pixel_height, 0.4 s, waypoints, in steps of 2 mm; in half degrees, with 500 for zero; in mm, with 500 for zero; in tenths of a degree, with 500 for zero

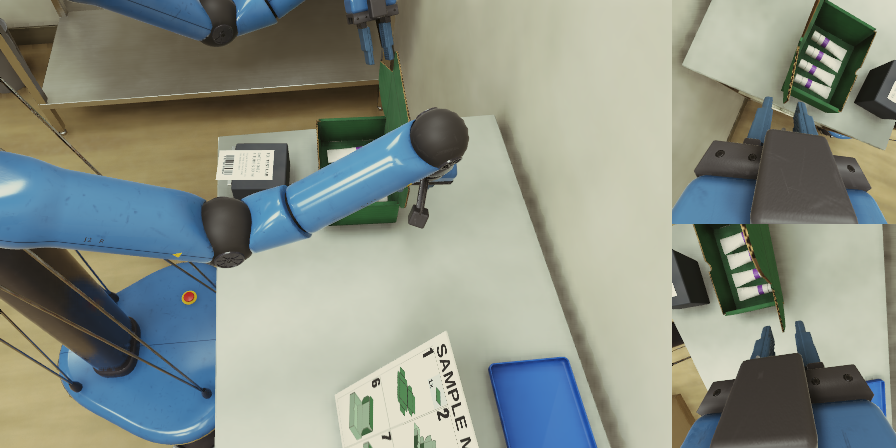R 132 733 526, -1 93 36, 100 0 3, 32. L 92 761 868, 20 81 -55, -94 0 -34, 32. Base. Camera 1827, 0 86 52, 100 0 0

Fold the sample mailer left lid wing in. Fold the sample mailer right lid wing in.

R408188524 L382080512 B500500500
